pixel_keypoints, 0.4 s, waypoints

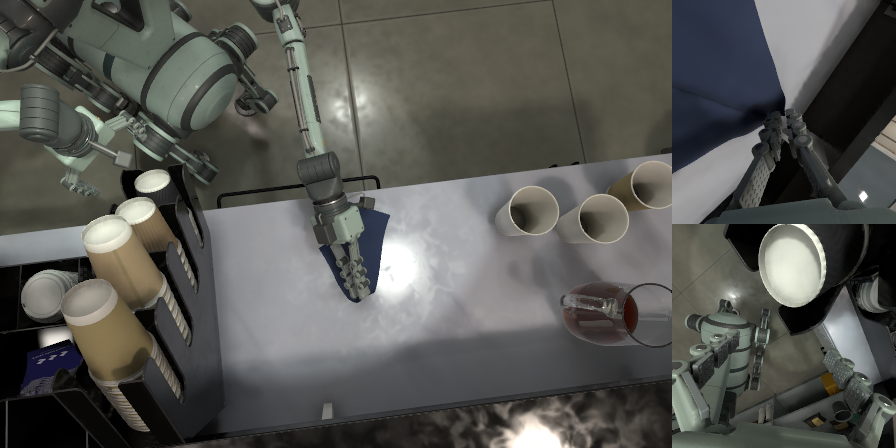R -392 -109 921, 0 15 99, -61 78 -12, 116. L 43 123 983, 30 90 30, 73 -1 -69, 8. Camera 1786, 0 -15 -99

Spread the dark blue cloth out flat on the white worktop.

R251377500 L503512501528596497515595502
